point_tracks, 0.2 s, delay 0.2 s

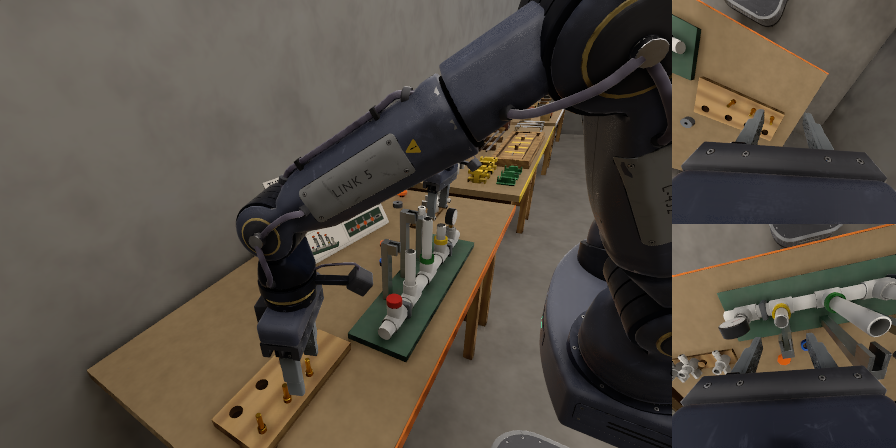R 283 -46 994, 4 88 48, -63 39 -66, 63. L -44 194 487, 9 89 45, -21 46 -86, 55. Base. Camera 628, -9 -89 -45
0: (440.8, 165.7, 0.936)
1: (442.8, 201.4, 1.021)
2: (429.5, 212.2, 0.966)
10: (289.9, 295.0, 0.433)
11: (294.1, 388.3, 0.455)
12: (310.2, 343.9, 0.520)
base: (0.000, 0.000, 0.000)

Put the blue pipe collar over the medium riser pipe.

0: (428.2, 153.8, 0.947)
1: (412.6, 189.3, 1.037)
2: (416.8, 200.4, 0.963)
10: (289.9, 294.8, 0.433)
11: (293.9, 388.1, 0.455)
12: (310.1, 343.8, 0.520)
